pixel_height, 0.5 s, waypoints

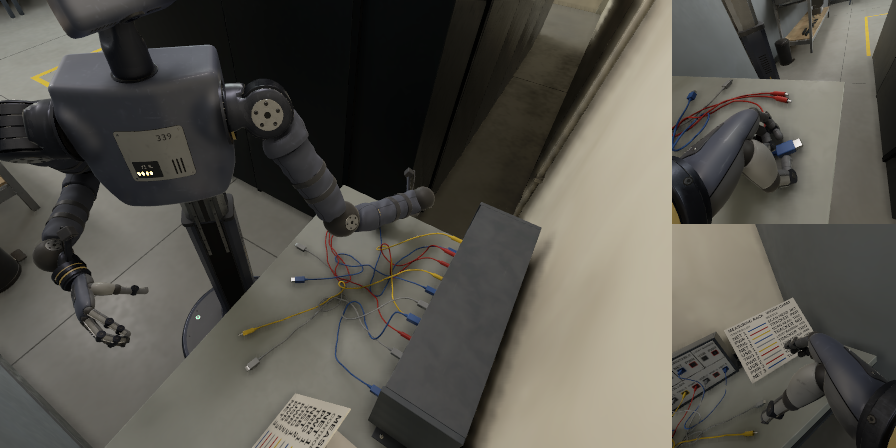R -411 737 353, 89 46 -2, 7 -20 -98, 96, tips 15 -12 123, 21 106 124, 4 106 125, -13 107 122, -28 104 102. L 173 979 841, -5 93 36, 99 0 12, 15, tips 17 -26 107, 17 -69 108, 6 -43 74, -10 -40 66, -21 -39 59. Base. Camera 979, 2 77 64, 100 -3 0

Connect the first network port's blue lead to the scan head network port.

R132311242500500500500t500500500i500500500m500500500r500500500l500500500 L376216000500500500492t500495500i501506500m500500499r500500500l500500499 B500500500
